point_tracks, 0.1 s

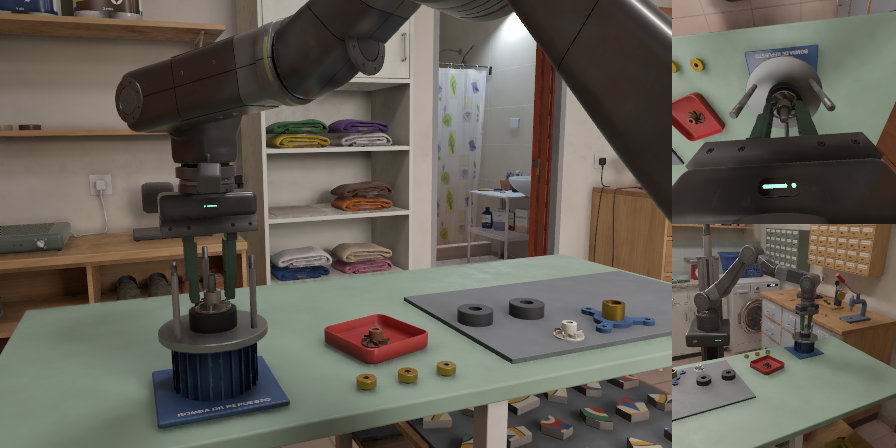R -152 81 691, 2 99 16, -94 7 -34, 31. Camera 318, -1 -99 -16
0: (206.1, 191.5, 0.672)
1: (232.0, 287.0, 0.700)
2: (189.7, 291.5, 0.683)

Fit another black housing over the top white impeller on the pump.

0: (205.9, 187.4, 0.672)
1: (231.8, 283.2, 0.699)
2: (189.5, 287.6, 0.682)
